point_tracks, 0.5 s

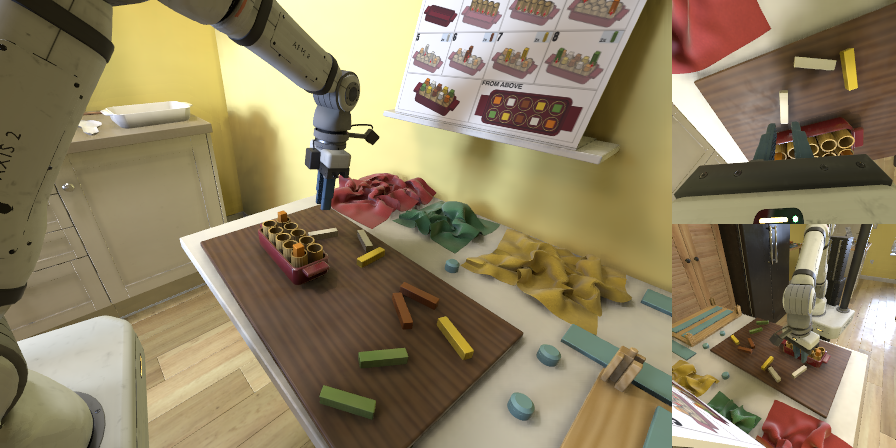R -27 -49 673, -13 88 46, 39 47 -79, 21. Camera 404, 1 -86 -51
0: (329.0, 145.4, 0.617)
1: (319.2, 196.4, 0.689)
2: (325.9, 204.3, 0.657)

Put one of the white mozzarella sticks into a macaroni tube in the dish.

0: (367.5, 166.8, 0.664)
1: (333.9, 207.5, 0.714)
2: (339.7, 216.0, 0.680)
